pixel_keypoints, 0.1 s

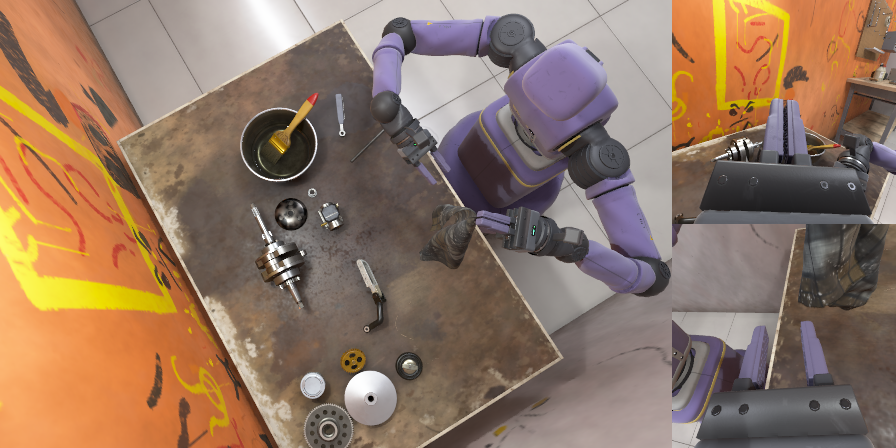R 217 -108 1058, 64 74 20, -75 66 -5, 30. L 247 -8 824, -92 -25 -30, 21 -96 17, 2. Camera 1185, -1 -18 -98

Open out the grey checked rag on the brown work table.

R564359503608412501591434501 L701522500648476501644499500
